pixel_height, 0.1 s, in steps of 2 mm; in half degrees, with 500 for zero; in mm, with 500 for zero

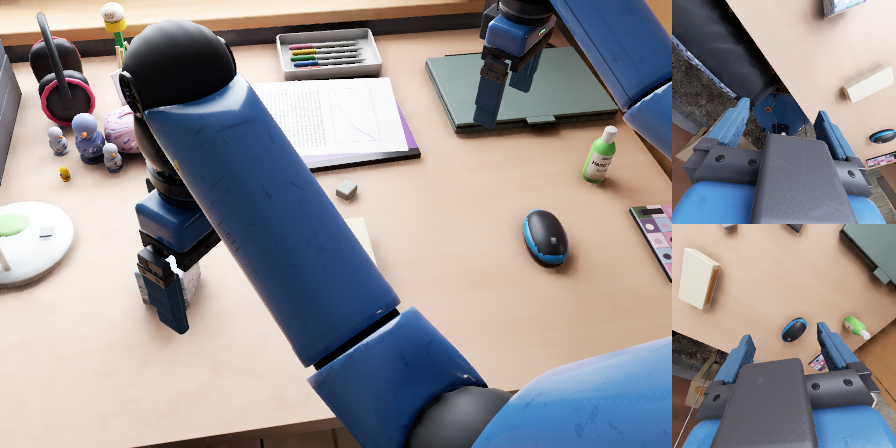R 232 532 730, -1 100 0, 60 1 80, 90. L -103 496 393, -1 100 0, 58 1 82, 94. Camera 1512, 2 73 68, 100 -2 0

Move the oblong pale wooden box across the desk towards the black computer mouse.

R481115481501512499500 L211279508500500500500
